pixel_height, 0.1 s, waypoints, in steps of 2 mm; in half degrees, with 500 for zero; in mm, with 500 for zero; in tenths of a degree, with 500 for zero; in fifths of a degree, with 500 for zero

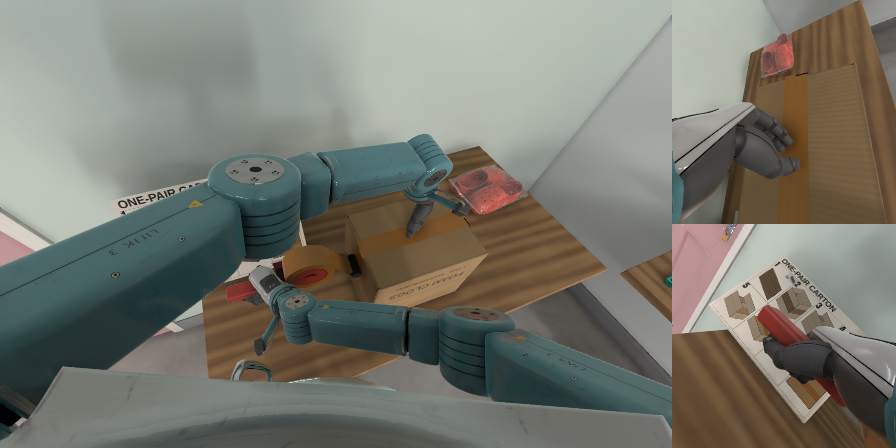R -176 647 275, -22 94 26, -57 -34 75, 0, tips 60 71 93, 21 36 77, 5 40 66. L 178 521 367, -16 95 -27, -52 -31 -80, 21, tips 15 -29 125, 21 -65 125, 4 -65 126. Base. Head 4 54. Camera 1554, 0 81 59, 100 0 0

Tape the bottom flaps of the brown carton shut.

R267286452499500501501t493512494i499498498m500502493 L409231511498499503508t500500500i500486502m500498501 B500500500 E499500
